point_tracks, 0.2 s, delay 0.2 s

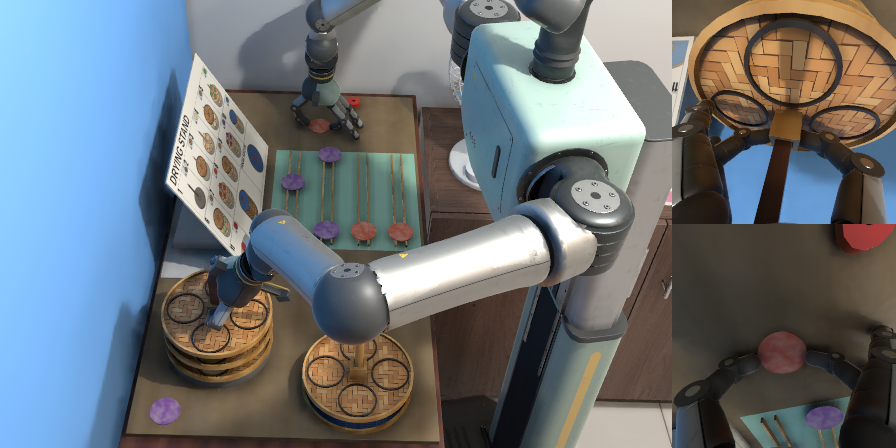R -39 -241 2103, -3 71 71, 97 18 -14, 46, tips 0 -34 132, 23 96 135, 0 30 133, -23 96 135. L -219 144 1539, -50 43 75, -18 80 -58, 25, tips 0 24 129, 23 -82 143, 0 -19 130, -23 -83 143. Camera 1332, 2 -71 -71
0: (319.9, 84.9, 2.018)
1: (306.1, 122.7, 2.107)
2: (332.2, 127.2, 2.098)
3: (0.000, -0.034, 0.132)
4: (0.023, 0.096, 0.135)
5: (0.000, 0.030, 0.133)
6: (-0.023, 0.096, 0.135)
10: (241.0, 277.3, 1.449)
11: (210.3, 313.9, 1.526)
12: (216.8, 292.5, 1.552)
13: (0.000, 0.024, 0.129)
14: (0.023, -0.082, 0.143)
15: (0.000, -0.019, 0.130)
16: (-0.023, -0.083, 0.143)

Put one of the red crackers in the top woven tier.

0: (320.2, 86.1, 2.021)
1: (309.6, 124.4, 2.110)
2: (329.8, 127.7, 2.102)
3: (0.000, -0.031, 0.130)
4: (0.023, 0.088, 0.140)
5: (0.000, 0.028, 0.132)
6: (-0.023, 0.088, 0.139)
10: (241.5, 277.4, 1.449)
11: (210.6, 314.6, 1.525)
12: (217.5, 291.9, 1.553)
13: (0.000, 0.025, 0.129)
14: (0.023, -0.083, 0.142)
15: (0.000, -0.020, 0.130)
16: (-0.023, -0.084, 0.143)
